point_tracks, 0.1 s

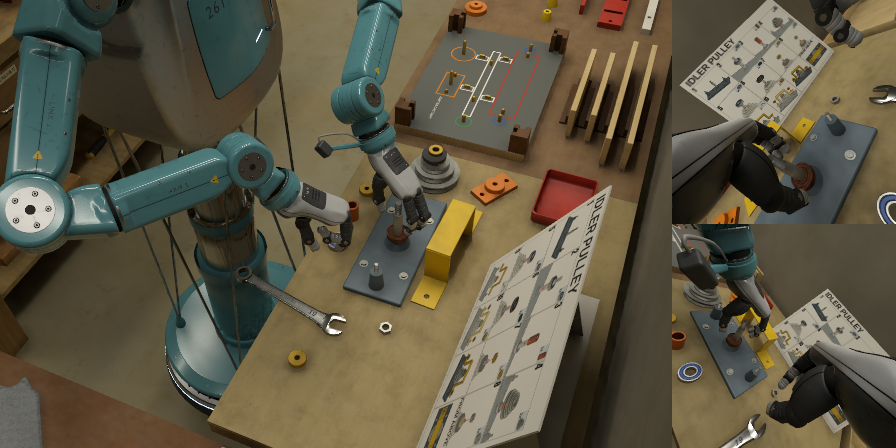R -14 32 1158, 4 67 74, 100 2 -7, 11, tips 15 28 124, 15 65 125, 6 43 74. L 108 -13 1294, 3 67 74, -73 -50 48, 54, tips 15 -12 125, 24 -81 125, 6 -81 126. Base. Camera 1899, -4 -67 -74
0: (322.0, 190.5, 1.069)
1: (316.3, 243.1, 1.159)
2: (336.0, 243.5, 1.157)
3: (0.015, 0.028, 0.124)
4: (0.015, 0.065, 0.125)
5: (0.006, 0.043, 0.074)
10: (397.8, 166.4, 1.205)
11: (379.9, 205.3, 1.312)
12: (411.9, 225.8, 1.276)
13: (0.015, -0.012, 0.125)
14: (0.024, -0.081, 0.125)
15: (0.006, -0.081, 0.126)
base: (0.000, 0.000, 0.000)

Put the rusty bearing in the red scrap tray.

0: (322.0, 190.7, 1.069)
1: (316.2, 243.3, 1.159)
2: (336.1, 243.7, 1.157)
5: (0.006, 0.044, 0.074)
10: (396.6, 178.4, 1.225)
11: (379.1, 216.0, 1.332)
12: (410.8, 236.5, 1.296)
